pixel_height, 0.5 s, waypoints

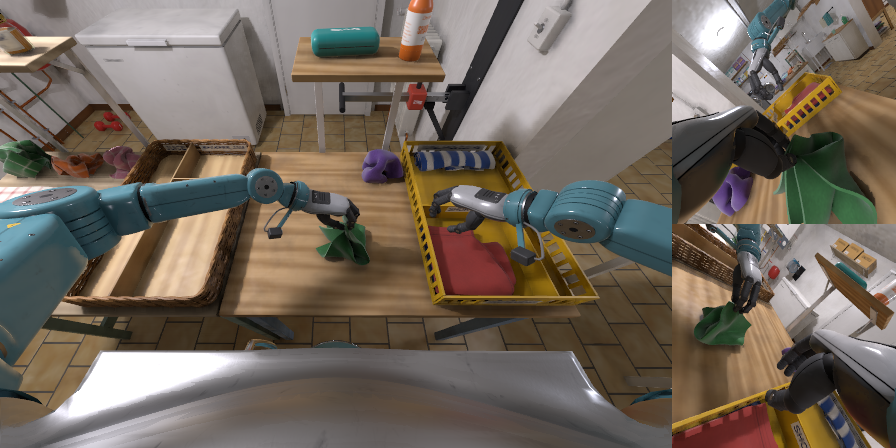R 249 428 286, -13 98 16, -62 -20 75, 35, tips 15 22 124, 21 72 125, 4 72 125. L 22 481 303, 34 94 3, -94 34 -7, 2, tips 16 -41 122, 21 -57 125, 4 -59 125. Base. Head 0 57. Camera 581, 0 84 54, 100 0 0

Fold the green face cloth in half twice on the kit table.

R443219153500500500499t500501500i500500500m500499500 L331232066501500486498t501488496i499510496m500507497
